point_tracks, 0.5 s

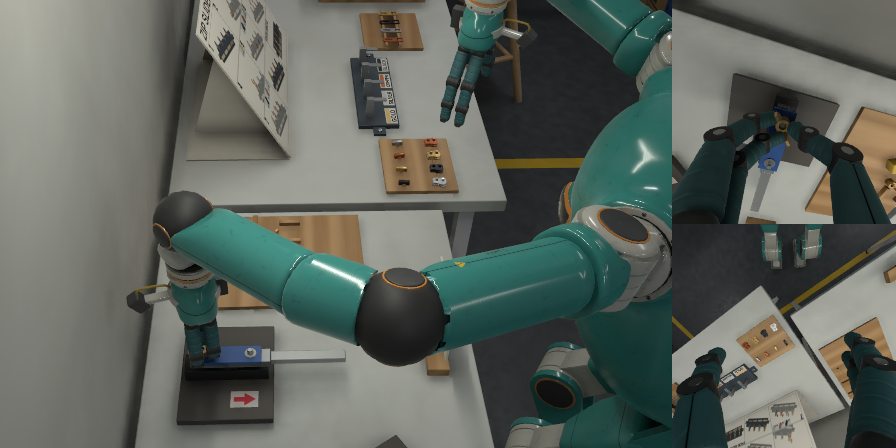R 210 -208 1277, -3 72 69, -47 60 -65, 126, tips 0 -75 146, 12 74 147, -12 74 147. L -182 166 1118, -2 72 69, -28 -67 69, 4, tips 0 12 145, 12 -14 146, -12 -4 145. Camera 971, 3 -72 -69
0: (481.4, 20.9, 1.194)
1: (485.7, 67.0, 1.324)
2: (451.9, 113.7, 1.229)
3: (0.000, -0.075, 0.146)
4: (0.012, 0.074, 0.147)
5: (-0.012, 0.074, 0.147)
10: (192.8, 285.8, 1.034)
11: (199.9, 337.6, 1.126)
12: (202.8, 351.3, 1.109)
13: (0.000, 0.012, 0.145)
14: (0.012, -0.014, 0.146)
15: (-0.012, -0.004, 0.145)

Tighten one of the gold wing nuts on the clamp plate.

0: (481.3, 21.0, 1.193)
1: (485.7, 67.1, 1.324)
2: (451.8, 113.8, 1.229)
10: (191.4, 286.4, 1.032)
11: (201.1, 339.4, 1.123)
12: (197.7, 351.1, 1.108)
13: (0.000, 0.000, 0.139)
14: (0.012, -0.005, 0.142)
15: (-0.012, 0.001, 0.143)
